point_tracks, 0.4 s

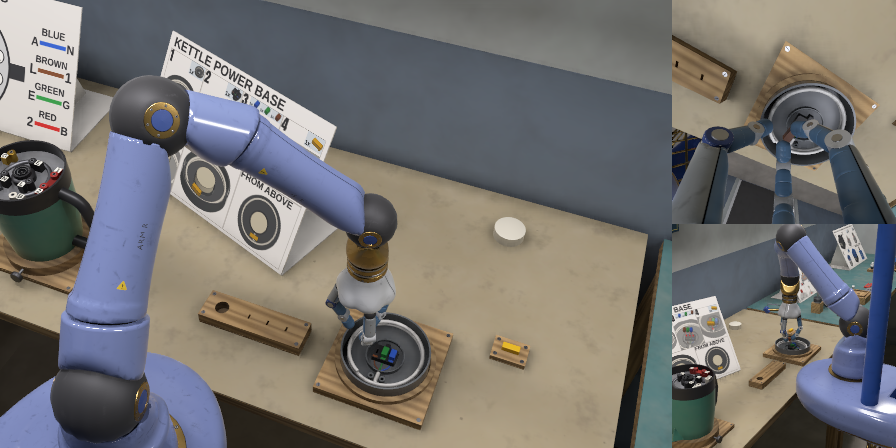R 44 164 1233, -1 67 74, 93 28 -24, 21, tips 0 -23 146, 15 9 147, -14 7 146. Base. Camera 1117, 1 -67 -74
0: (365.3, 279.1, 1.144)
1: (350.2, 321.2, 1.237)
2: (374.4, 329.2, 1.228)
3: (0.000, -0.023, 0.146)
4: (0.015, 0.009, 0.147)
5: (-0.014, 0.007, 0.146)
base: (0.000, 0.000, 0.000)

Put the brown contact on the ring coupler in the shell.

0: (377.2, 290.5, 1.155)
1: (362.5, 331.6, 1.248)
2: (384.9, 339.0, 1.239)
4: (0.012, 0.008, 0.146)
5: (-0.012, 0.007, 0.146)
